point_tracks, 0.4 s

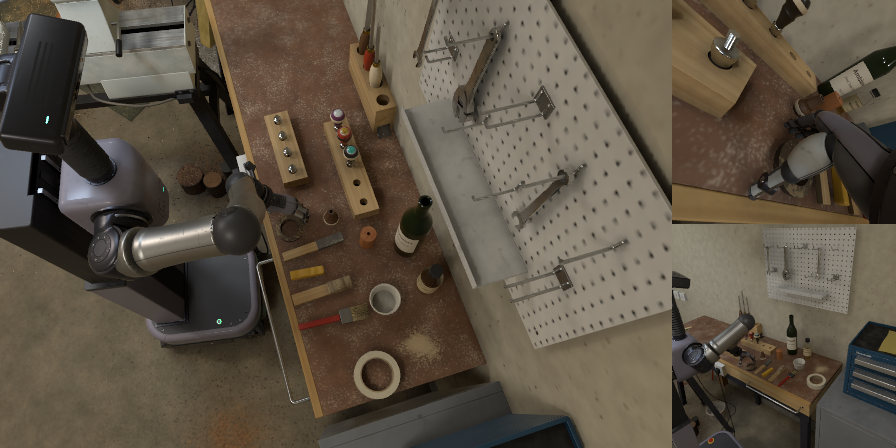R -133 -32 1336, 0 36 93, 100 6 -3, 81, tips 13 -10 103, 18 89 104, 3 89 105, -11 90 102. Camera 1255, 0 -35 -94
0: (282.4, 193.0, 1.224)
1: (268.7, 210.0, 1.338)
2: (305.1, 212.4, 1.335)
3: (0.013, -0.010, 0.103)
4: (0.018, 0.089, 0.104)
5: (0.003, 0.089, 0.105)
6: (-0.011, 0.090, 0.102)

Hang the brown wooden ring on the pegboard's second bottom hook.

0: (283.6, 206.2, 1.210)
1: (269.7, 226.1, 1.320)
2: (306.3, 220.7, 1.325)
